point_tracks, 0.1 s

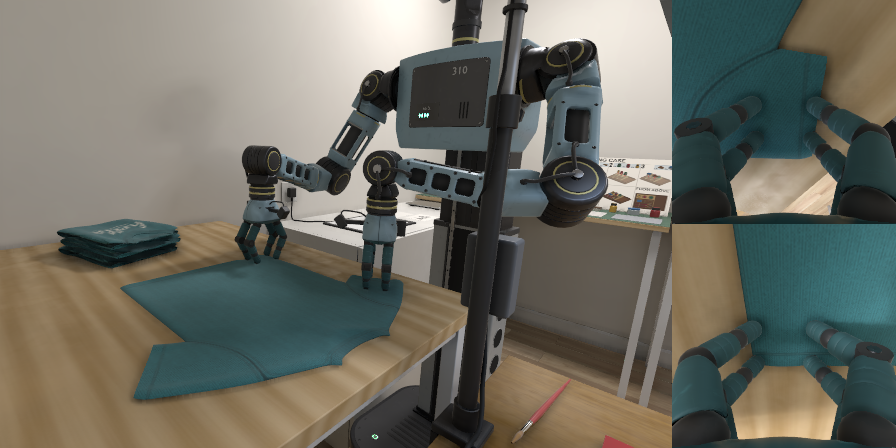R -176 72 880, -4 98 21, -68 12 -72, 38, tips 19 -27 131, 19 27 131, -19 27 131, -19 -27 131. L 83 109 745, -4 98 21, 18 -20 96, 38, tips 19 27 131, 19 -27 131, -19 -27 131, -19 27 131. Base. Camera 1114, 4 -98 -21
0: (261.1, 203.3, 0.855)
1: (270.9, 250.9, 0.901)
2: (251.0, 255.3, 0.859)
3: (0.019, -0.027, 0.131)
4: (0.019, 0.027, 0.131)
5: (-0.019, 0.027, 0.131)
6: (-0.019, -0.027, 0.131)
10: (379.8, 219.0, 0.720)
11: (377.0, 272.4, 0.773)
12: (374.9, 282.3, 0.717)
13: (0.019, 0.027, 0.131)
14: (0.019, -0.027, 0.131)
15: (-0.019, -0.027, 0.131)
16: (-0.019, 0.027, 0.131)
base: (0.000, 0.000, 0.000)

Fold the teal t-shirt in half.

0: (261.0, 204.5, 0.855)
1: (270.2, 252.1, 0.899)
2: (252.3, 256.3, 0.861)
3: (0.019, -0.022, 0.131)
4: (0.019, 0.023, 0.131)
5: (-0.019, 0.023, 0.131)
6: (-0.019, -0.022, 0.131)
10: (379.6, 220.2, 0.719)
11: (376.8, 274.1, 0.770)
12: (375.0, 283.0, 0.720)
13: (0.019, 0.022, 0.131)
14: (0.019, -0.022, 0.131)
15: (-0.019, -0.022, 0.131)
16: (-0.019, 0.023, 0.131)
